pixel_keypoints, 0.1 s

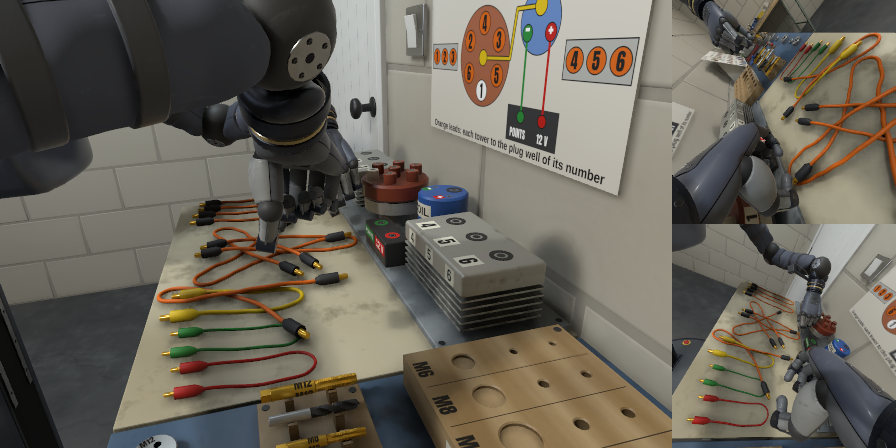R -58 17 445, -11 91 39, 13 -38 92, 11, tips 17 28 106, 17 66 108, 6 43 74, -10 40 66, -21 39 59. L -4 -19 765, 22 90 38, -13 -36 92, 16, tips 17 -25 106, 17 -68 108, 6 -44 75, -10 -40 66, -21 -39 60. Base. Camera 321, -6 -93 -37

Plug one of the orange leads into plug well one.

R448343500435536495444514505t500500500i500500500m500500500r500500500l500500500 L478380505494477502495486508t500500500i500501500m500500500r500500500l500500500 B500500500
